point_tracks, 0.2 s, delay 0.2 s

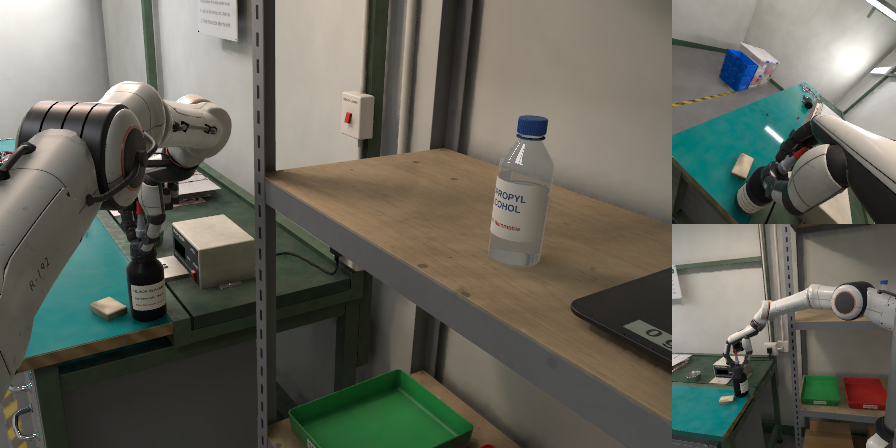R -358 26 1184, -13 90 42, -67 -39 63, 31, tips 35 43 175, 34 98 178, 7 93 176, -14 61 79, -31 59 72. Camera 625, 3 -93 -36
0: (145.3, 177.7, 1.134)
1: (151.2, 242.5, 1.168)
2: (138.4, 231.6, 1.200)
3: (0.035, 0.043, 0.175)
4: (0.034, 0.098, 0.178)
5: (0.007, 0.093, 0.176)
6: (-0.014, 0.061, 0.079)
7: (-0.031, 0.059, 0.072)

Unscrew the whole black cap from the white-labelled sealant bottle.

0: (145.9, 195.1, 1.144)
1: (150.9, 257.7, 1.180)
2: (140.9, 250.8, 1.201)
3: (0.024, 0.064, 0.169)
4: (0.032, 0.083, 0.175)
5: (0.008, 0.082, 0.174)
6: (-0.015, 0.061, 0.080)
7: (-0.030, 0.059, 0.072)
